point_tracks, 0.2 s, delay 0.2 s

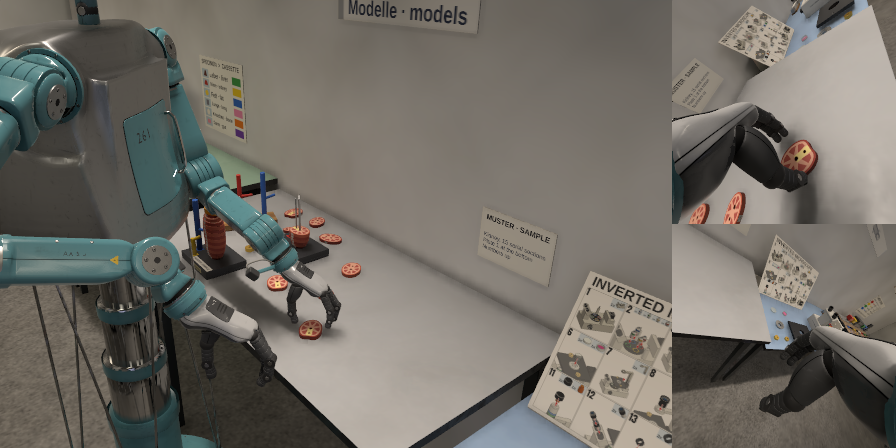R -153 229 884, 1 91 41, 99 3 -10, 65, tips 15 7 125, 21 87 126, 4 87 125. L -54 214 1276, 1 91 41, -98 -7 17, 61, tips 15 -9 124, 21 -85 126, 4 -85 125. Base. Camera 750, 0 -91 -41
0: (229.4, 304.8, 0.835)
1: (209.0, 369.5, 0.888)
2: (263.1, 372.7, 0.880)
3: (0.015, 0.007, 0.125)
4: (0.021, 0.087, 0.126)
5: (0.004, 0.087, 0.125)
10: (309.2, 271.6, 1.226)
11: (293.0, 317.0, 1.283)
12: (328.4, 320.6, 1.269)
13: (0.015, -0.009, 0.124)
14: (0.021, -0.085, 0.126)
15: (0.004, -0.085, 0.125)
base: (0.000, 0.000, 0.000)

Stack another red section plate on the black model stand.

10: (309.3, 276.3, 1.232)
11: (293.3, 321.3, 1.289)
12: (328.3, 325.0, 1.274)
